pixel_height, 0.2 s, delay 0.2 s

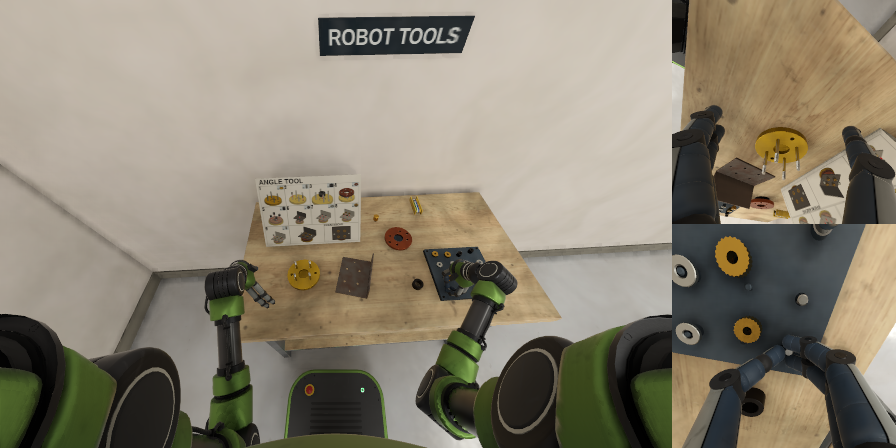R 427 814 338, 0 100 0, 37 0 -93, 0, tips 0 -7 144, 12 7 146, -12 8 146. L -261 749 320, 22 97 13, -50 0 86, 126, tips 0 75 145, 12 -74 147, -12 -74 147. Base. Head 0 52. Camera 846, 0 78 62, 100 0 0

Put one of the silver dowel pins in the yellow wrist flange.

R449286037500500500501t500497502i500502501m500499500 L261284098500500500500 B500500500 E500500
